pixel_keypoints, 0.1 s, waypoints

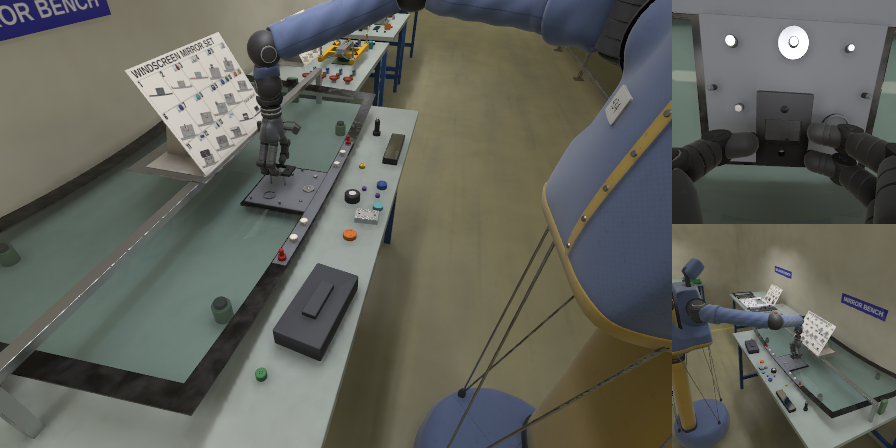R -187 -179 1178, 0 78 63, -29 60 -75, 45, tips 0 -36 159, 15 31 160, -15 31 160. Base. Camera 701, 0 -78 -63

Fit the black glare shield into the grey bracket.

R433367500440413496434424505t500505498i500497499m500496499 B500500500
